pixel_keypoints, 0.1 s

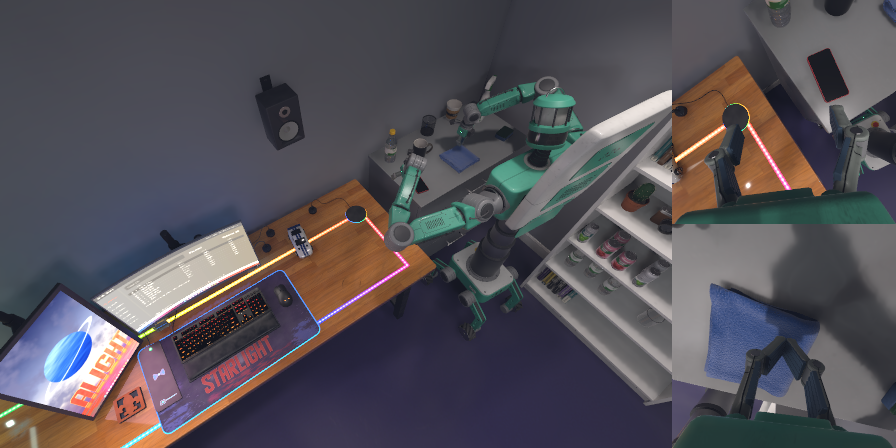R 702 -457 1966, 2 52 85, 76 -56 33, 0. L 330 -235 1675, -3 9 100, 98 -18 5, 97. Base. Camera 1581, -6 -57 -82

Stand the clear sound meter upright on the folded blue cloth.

R636349480627379477632369485 L573417500 B500500500
